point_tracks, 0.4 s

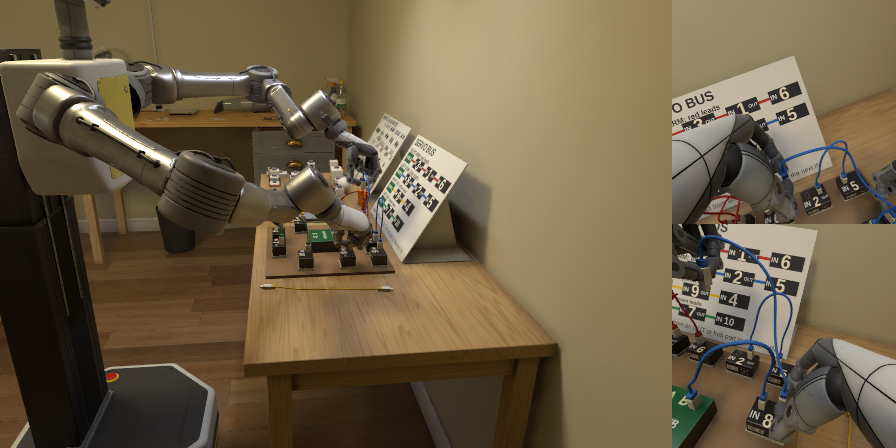R 36 54 1174, -6 70 72, 100 0 9, 0, tips 18 40 122, 19 63 124, 7 48 68, -11 46 60. L 72 -104 1256, 3 100 5, -98 4 -17, 0, tips 18 -39 122, 19 -62 123, 7 -49 68, -11 -47 60. Base. Camera 1285, 1 -94 -35
0: (353.8, 210.4, 1.089)
1: (345.3, 244.9, 1.174)
2: (353.3, 244.9, 1.175)
3: (0.018, 0.040, 0.122)
4: (0.019, 0.063, 0.124)
5: (0.007, 0.048, 0.068)
6: (-0.011, 0.046, 0.060)
10: (360.5, 138.4, 1.249)
11: (358.2, 184.1, 1.254)
12: (365.7, 183.8, 1.258)
13: (0.018, -0.039, 0.122)
14: (0.019, -0.062, 0.123)
15: (0.007, -0.049, 0.068)
16: (-0.011, -0.047, 0.060)
base: (0.000, 0.000, 0.000)

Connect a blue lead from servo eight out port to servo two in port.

0: (353.9, 211.8, 1.090)
1: (345.4, 246.2, 1.175)
2: (353.4, 246.1, 1.177)
3: (0.022, 0.066, 0.109)
4: (0.024, 0.038, 0.108)
10: (360.7, 138.4, 1.250)
11: (358.4, 184.0, 1.255)
12: (365.7, 183.8, 1.258)
13: (0.021, -0.065, 0.109)
14: (0.024, -0.037, 0.107)
15: (0.007, -0.048, 0.068)
16: (-0.011, -0.046, 0.061)
